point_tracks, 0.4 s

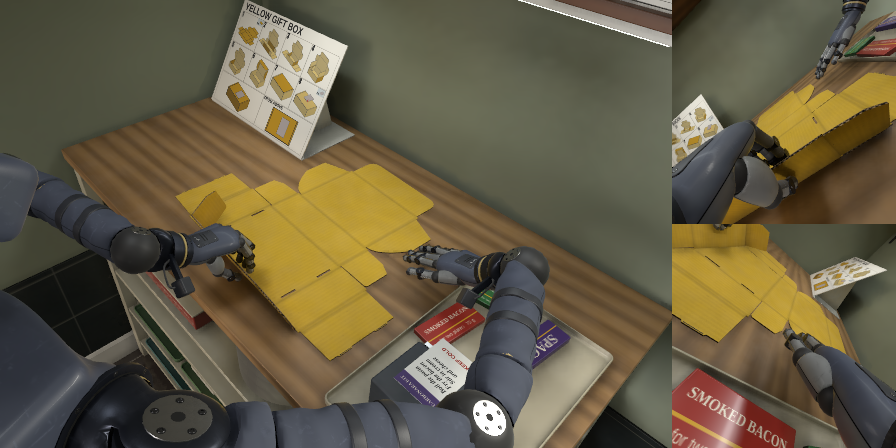R 202 140 1018, -11 67 74, -58 -64 50, 28, tips 56 104 74, 27 143 97, 4 151 105, -18 145 97, -39 121 88. L -176 87 992, 27 55 79, -73 65 -21, 9, tips 16 -33 124, 21 -57 125, 4 -58 125, -12 -56 122, -28 -58 109. Base. Camera 1653, 3 -75 -66
0: (457.3, 256.9, 0.929)
1: (448.4, 304.5, 1.006)
2: (431.4, 286.6, 1.029)
3: (0.056, 0.104, 0.074)
4: (0.027, 0.143, 0.097)
5: (0.004, 0.151, 0.105)
6: (-0.018, 0.145, 0.097)
7: (-0.039, 0.121, 0.088)
10: (212.8, 235.6, 0.897)
11: (235.6, 274.6, 0.989)
12: (247.5, 264.1, 0.995)
13: (0.016, -0.033, 0.124)
14: (0.021, -0.057, 0.125)
15: (0.004, -0.058, 0.125)
16: (-0.012, -0.056, 0.122)
17: (-0.028, -0.058, 0.109)
base: (0.000, 0.000, 0.000)

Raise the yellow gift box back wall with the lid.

0: (457.3, 256.9, 0.929)
1: (448.5, 304.5, 1.005)
2: (431.3, 286.6, 1.030)
3: (0.057, 0.103, 0.075)
5: (0.004, 0.154, 0.102)
6: (-0.018, 0.144, 0.098)
7: (-0.040, 0.122, 0.086)
10: (212.7, 235.7, 0.897)
11: (237.5, 272.9, 0.990)
12: (245.6, 265.8, 0.994)
13: (0.015, -0.040, 0.124)
14: (0.021, -0.050, 0.125)
15: (0.004, -0.051, 0.125)
16: (-0.012, -0.051, 0.122)
17: (-0.028, -0.053, 0.109)
